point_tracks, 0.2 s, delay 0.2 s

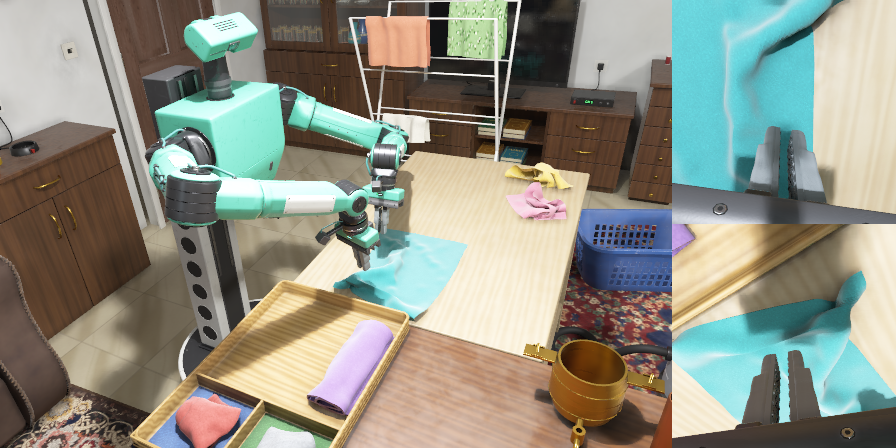R 70 102 1347, 20 78 60, -67 -34 66, 8. L 128 15 1511, -4 96 28, -88 -17 44, 8. Base. Camera 1668, -7 -86 -51
0: (354.4, 226.6, 1.275)
1: (366.5, 265.1, 1.338)
2: (358.7, 260.8, 1.356)
10: (382.4, 187.1, 1.477)
11: (375.3, 227.3, 1.517)
12: (384.2, 228.9, 1.505)
base: (0.000, 0.000, 0.000)

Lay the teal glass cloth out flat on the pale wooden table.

0: (357.5, 245.5, 1.292)
1: (370.5, 280.7, 1.359)
2: (361.6, 276.7, 1.377)
10: (375.5, 206.3, 1.473)
11: (366.7, 246.5, 1.508)
12: (376.0, 248.5, 1.496)
base: (0.000, 0.000, -0.001)
